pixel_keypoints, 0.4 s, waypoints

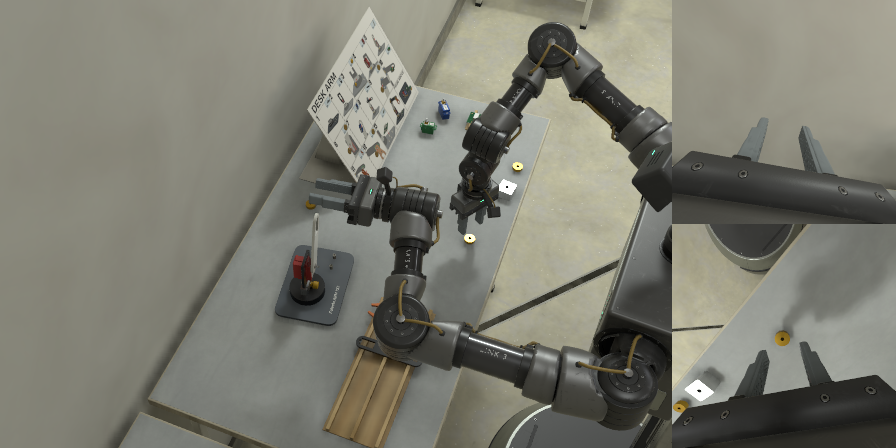R 325 -1 2015, 3 64 77, -82 46 -35, 44. L -36 -65 1685, -97 -19 15, 23 -59 78, 44. Base. Camera 1657, -3 -62 -78

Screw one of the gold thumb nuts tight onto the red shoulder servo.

R637454504642492504622511504 L539467500 B500500500
